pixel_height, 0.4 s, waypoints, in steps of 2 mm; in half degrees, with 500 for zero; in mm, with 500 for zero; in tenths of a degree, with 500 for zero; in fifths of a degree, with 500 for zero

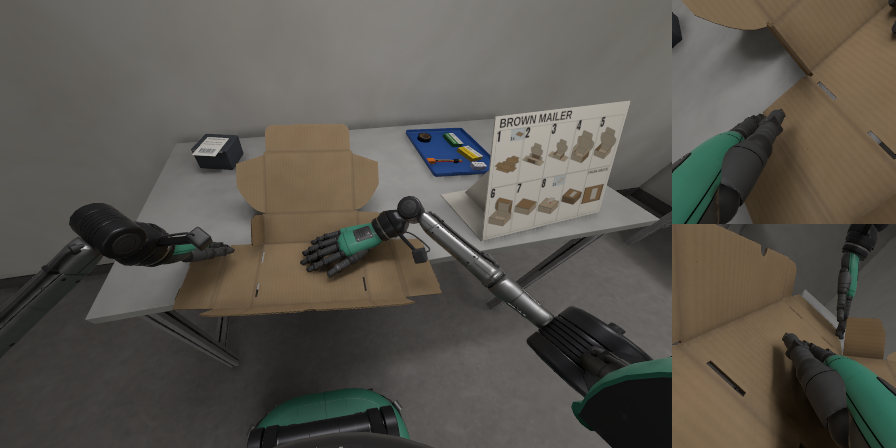R 28 505 299, -26 96 -5, -93 -27 -23, 27, tips 56 104 74, 27 141 100, 4 151 105, -18 145 98, -40 123 85. L -272 449 223, 2 94 -33, 0 -33 -94, 32, tips 55 -104 74, 27 -143 97, 5 -158 97, -18 -145 97, -40 -122 85. Base. Head -8 40. Camera 1271, 1 75 66, 100 -2 0

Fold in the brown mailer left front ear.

R343268379500501495485t500500500i500501498m498484513r500499501l500499500 L204292410497489499495t500500500m498508509r500500500l500500500 B500500500
